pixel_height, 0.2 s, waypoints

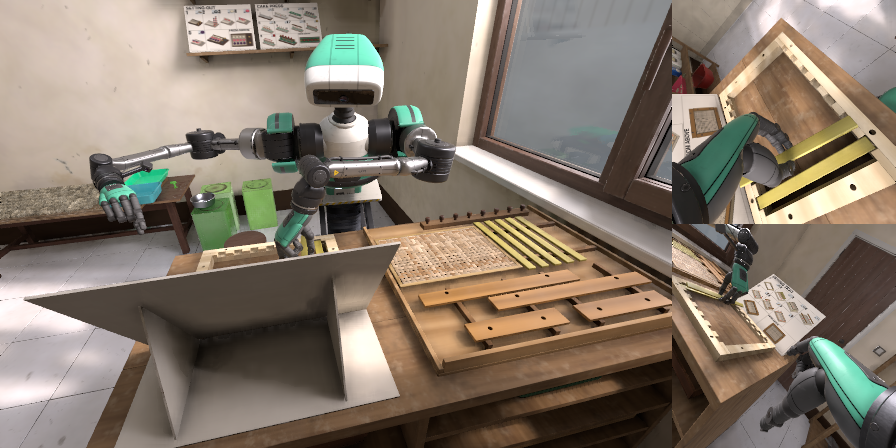R -511 364 660, 33 88 -36, 60 -48 -64, 72, tips 15 -12 123, 15 105 124, 6 44 74, -10 40 66, -21 39 60. L -96 425 594, 30 95 4, 94 -31 17, 16, tips 14 -31 124, 23 -61 125, 6 -62 125, -10 -43 56, -22 -42 51. Base. Camera 476, -2 49 87, 100 4 0

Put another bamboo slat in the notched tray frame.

R140227112500500500499t500500500i500500500m500500500r500500500l501500500 L304258044500500500485t501490497i499506498m500504498r500500500l500500500 B500500500
